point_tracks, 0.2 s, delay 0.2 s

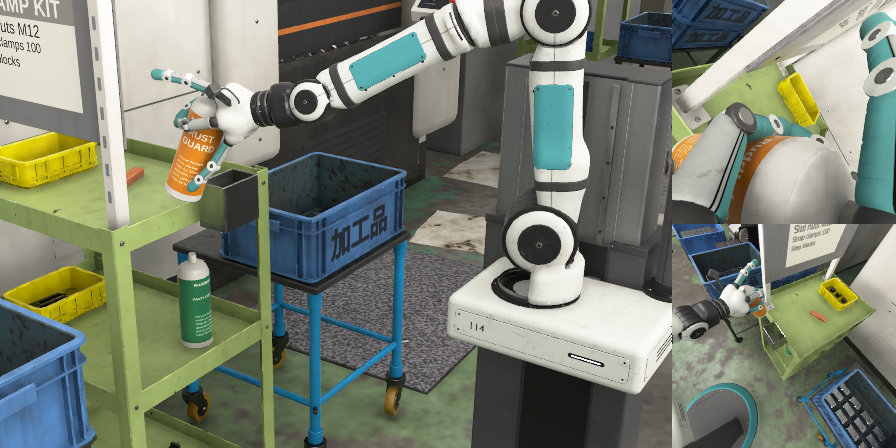R -269 -176 1614, -93 10 35, 30 -36 89, 4, tips 0 -4 141, 90 -29 145, 5 6 140, -9 15 142, -107 -37 132. Camera 1523, 0 -93 -37
0: (241.3, 111.2, 1.571)
1: (176.0, 122.8, 1.603)
2: (182.1, 119.2, 1.624)
3: (0.000, -0.004, 0.141)
4: (0.090, -0.029, 0.145)
5: (0.005, 0.006, 0.140)
6: (-0.009, 0.015, 0.142)
7: (-0.107, -0.037, 0.132)

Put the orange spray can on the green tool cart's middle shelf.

0: (255.1, 126.9, 1.550)
1: (189.4, 139.5, 1.584)
2: (195.7, 135.6, 1.605)
3: (0.000, 0.019, 0.121)
4: (0.089, -0.029, 0.145)
5: (0.003, -0.004, 0.135)
6: (-0.006, 0.000, 0.136)
7: (-0.101, -0.032, 0.137)
